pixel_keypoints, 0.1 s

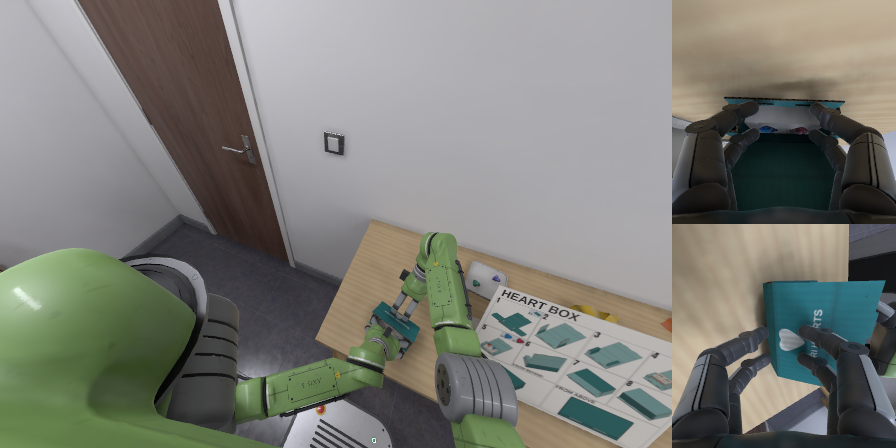R 211 274 711, -24 84 48, -59 27 -76, 32, tips 18 -24 146, 18 24 147, -18 24 147, -18 -25 147. L 171 339 708, 43 12 90, -78 -46 43, 56, tips 18 36 146, 18 -36 146, -18 -38 147, -18 40 148. Base. Head 24 47. Camera 778, 0 -68 -73

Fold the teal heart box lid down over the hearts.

R579588505568620509561636499i500501500m500502501r500501500 L542678511543650505560668515t500492499i500512499m500512498r500487497 B500500500
